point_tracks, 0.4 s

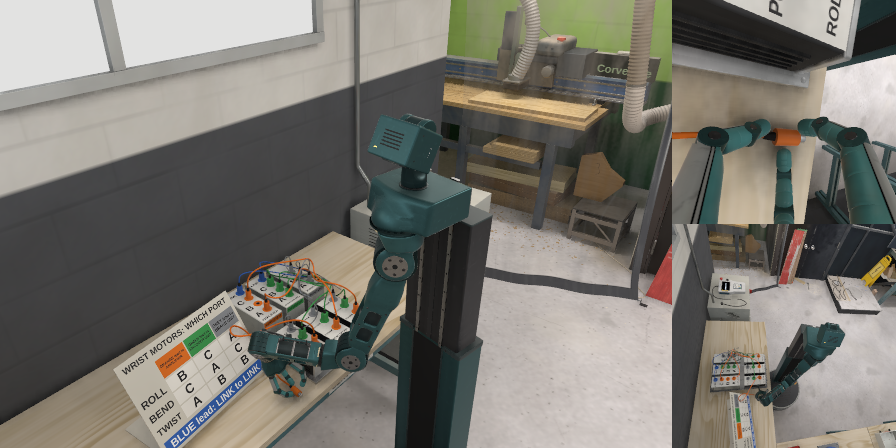R -133 511 1625, 48 78 40, 42 19 -89, 36, tips 0 -27 152, 23 13 152, -22 13 152. Base. Camera 1252, -2 -88 -48
0: (272.7, 359.1, 1.578)
1: (289.9, 380.6, 1.650)
2: (296.0, 388.9, 1.600)
3: (0.000, -0.027, 0.152)
4: (0.023, 0.013, 0.152)
5: (-0.022, 0.013, 0.152)
base: (0.000, 0.000, 0.000)

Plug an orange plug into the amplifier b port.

0: (269.2, 359.1, 1.586)
1: (290.7, 380.5, 1.650)
2: (294.4, 388.8, 1.598)
3: (0.000, -0.027, 0.153)
5: (-0.023, 0.014, 0.153)
